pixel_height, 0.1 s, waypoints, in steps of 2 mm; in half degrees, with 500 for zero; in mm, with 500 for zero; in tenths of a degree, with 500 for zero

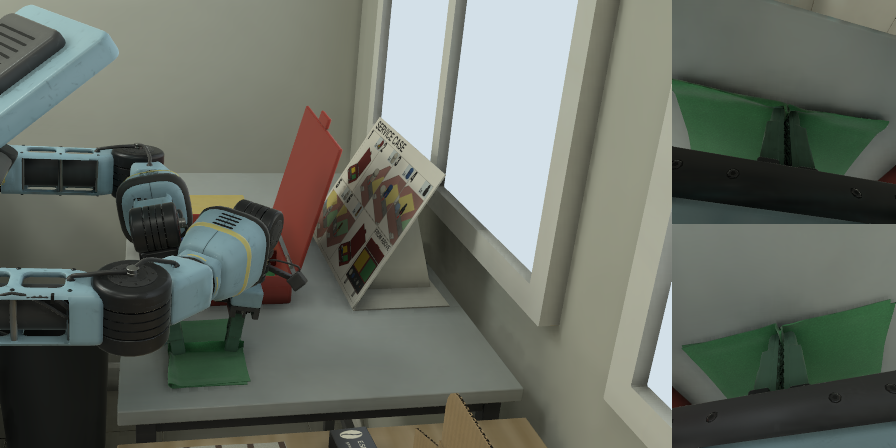R -124 678 1203, -15 99 -3, 21 1 -98, 3. L -209 678 1183, 16 99 3, -21 0 98, 3. Base. Camera 1533, 3 36 93, 100 -7 0

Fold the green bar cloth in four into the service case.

R230333436500500500497 L178334436500501501497 B500500500
